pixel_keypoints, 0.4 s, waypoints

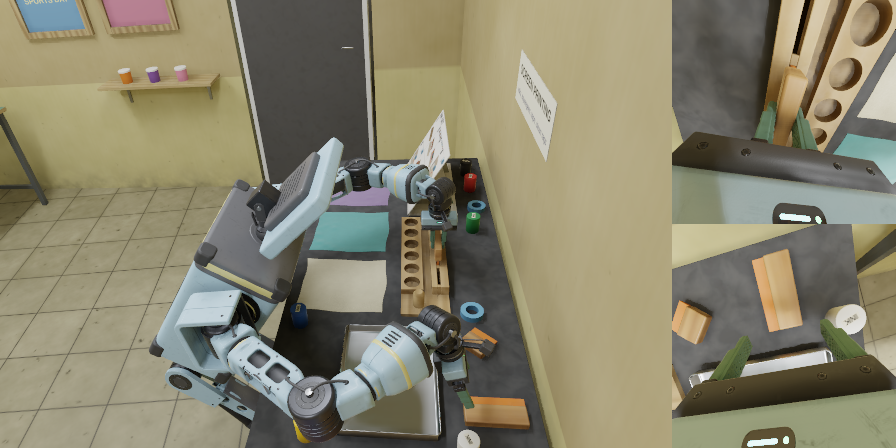R 306 376 1142, 42 77 49, -12 58 -81, 96. L 339 67 1619, 8 81 58, -99 0 14, 22. Base. Camera 1112, -9 -81 -58

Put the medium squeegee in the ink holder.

R613688499626706500631769500 L601487503597531502603532504 B499500500
